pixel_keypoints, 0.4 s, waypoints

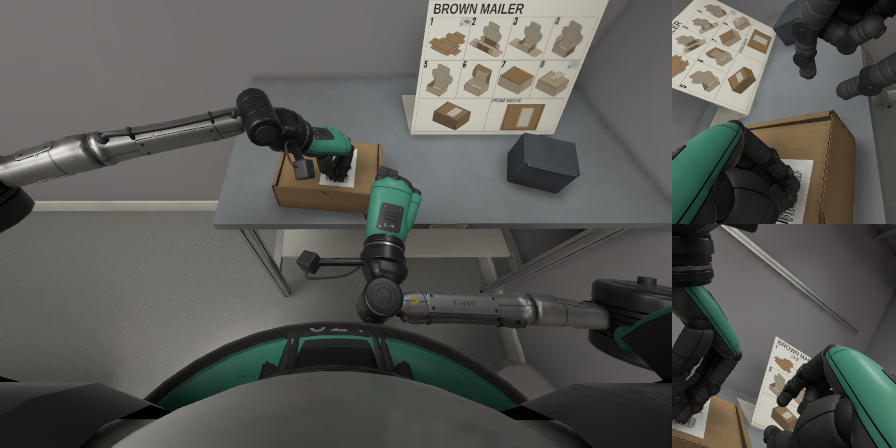R 79 -70 466, 9 -38 92, 21 -89 -39, 10, tips 15 29 125, 15 65 125, 7 43 74, -10 40 66, -21 40 59. L 3 -103 547, 8 45 89, -87 47 -16, 0, tips 14 -44 123, 21 -52 126, 4 -49 125, -12 -51 122, -28 -53 109. Base. Head 0 57. Camera 514, 0 -50 -87

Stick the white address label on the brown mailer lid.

R558472491546459501554422485t500486500i500514500m500500500r500500499l500500500 L494349463495421469503415470t501494497i500504498m500498500r499496501l500497500 B500500500
